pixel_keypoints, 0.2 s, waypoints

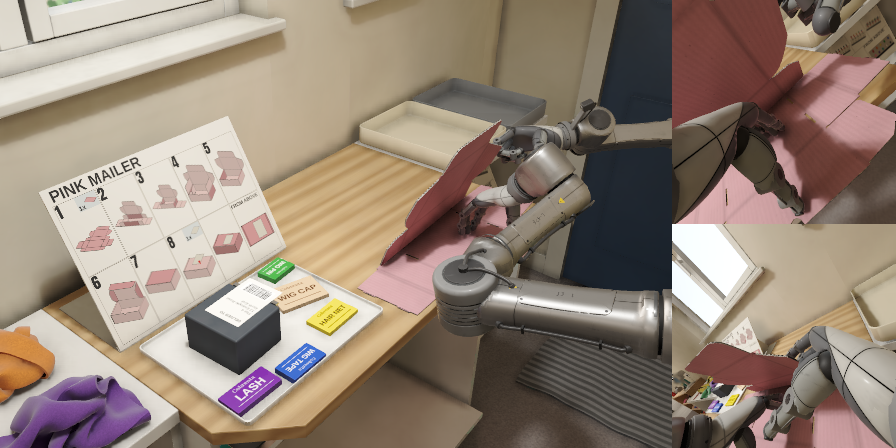R 376 -141 1456, -60 62 -51, -79 -32 53, 69, tips 9 -10 133, 16 103 137, 6 47 80, -11 43 71. L 337 28 1429, 2 87 49, 67 35 -65, 104, tips 9 10 133, 25 -112 135, 6 -112 135, -11 -114 132. Base. Camera 1591, 0 -85 -52

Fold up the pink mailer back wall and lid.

R689354503683406504649390502t500500500i500499500m500500500r500500500 L658450506678539504633512503t500500500i500500500m500505502r500500500 B500500500
